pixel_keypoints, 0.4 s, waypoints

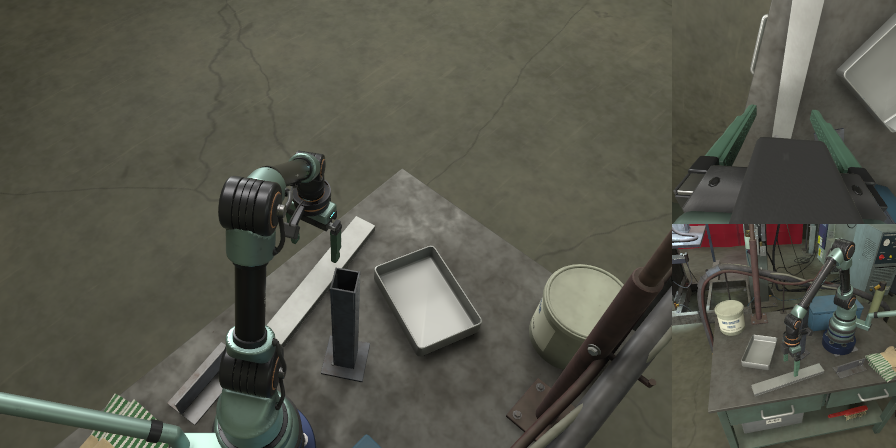R -41 44 1188, 2 60 80, 87 39 -31, 80. Camera 1093, -2 -60 -80

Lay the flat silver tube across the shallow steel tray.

R483525565466558561505592560
